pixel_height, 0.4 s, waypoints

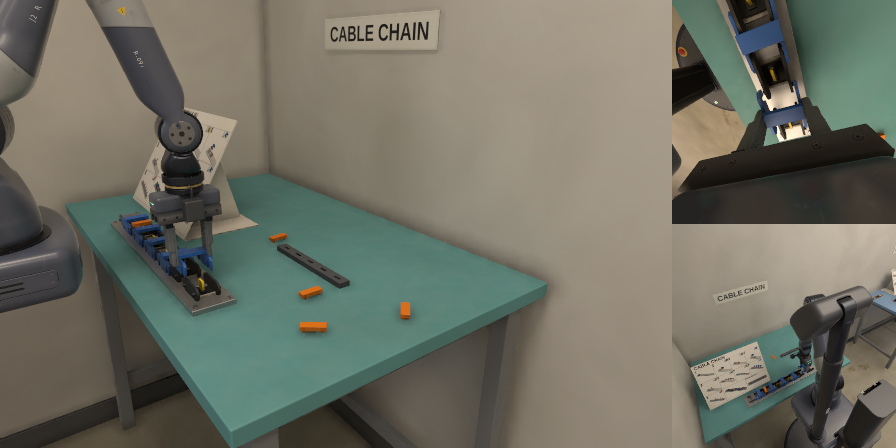R -259 347 811, 0 100 0, 81 0 59, 51. Base. Camera 414, 0 33 94, 100 -1 0

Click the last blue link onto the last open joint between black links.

R189259058500500500490 B500500500
